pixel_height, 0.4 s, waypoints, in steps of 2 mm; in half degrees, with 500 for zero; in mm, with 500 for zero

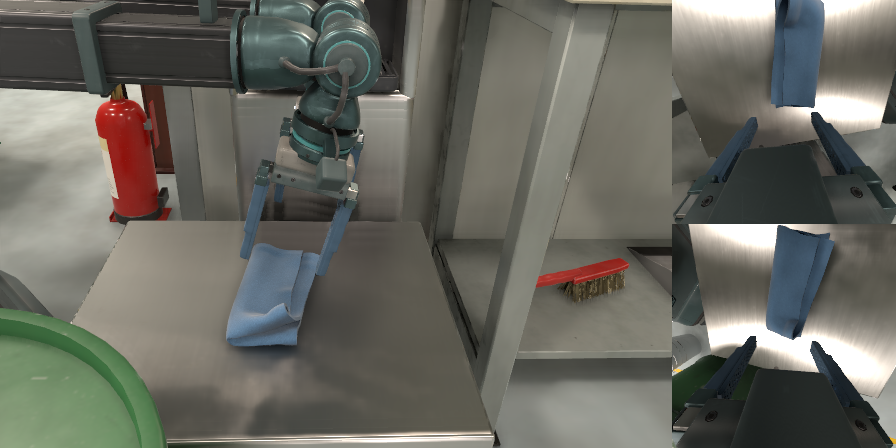R -49 354 509, -27 96 -1, 96 27 4, 80. L -25 360 666, -15 99 -1, -99 -15 -5, 80. Camera 909, 2 52 85, 100 -3 0

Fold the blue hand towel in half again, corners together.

R283260274501500482457 L307197275500500498453
